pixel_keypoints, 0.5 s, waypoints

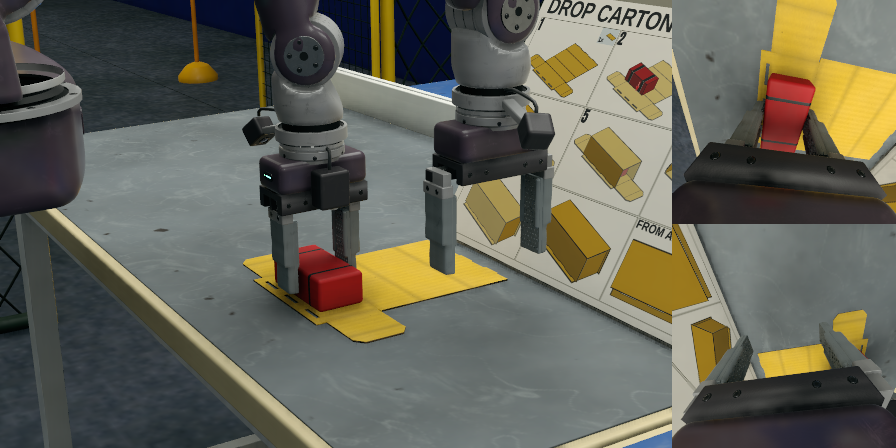R 143 22 1050, 3 95 31, -88 18 -45, 94. L -19 48 1123, 3 95 31, 88 -18 45, 55. Base. Camera 416, -3 -95 -31

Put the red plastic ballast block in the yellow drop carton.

R652348500699517500600551500 L464386517508546513434571509 B500500500
